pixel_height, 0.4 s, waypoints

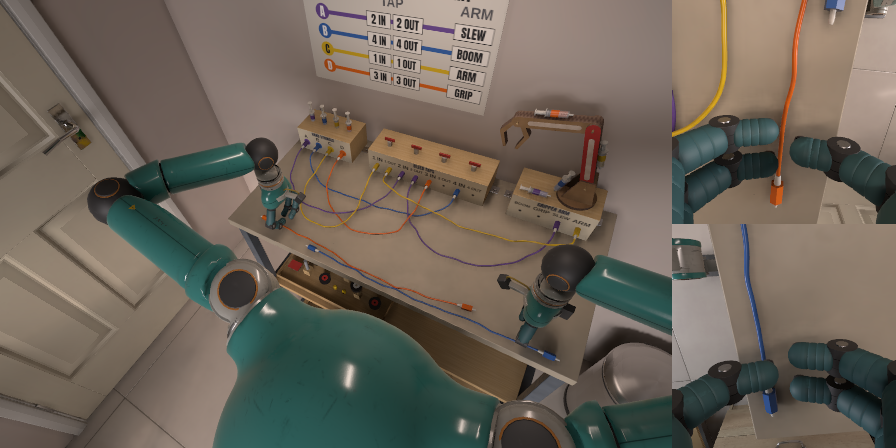R 290 781 301, 0 100 1, 56 0 83, 6, tips 0 -12 130, 12 11 131, -12 11 130. L -230 783 623, 0 100 0, -48 0 -88, 6, tips 0 12 129, 12 -12 131, -12 -11 130. Base. Camera 826, -10 79 60, 99 12 0

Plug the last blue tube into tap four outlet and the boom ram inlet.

R525325045t500499501i500501500m500500500 L285219043500500500499t500500500i500500500m500500500 B488450500
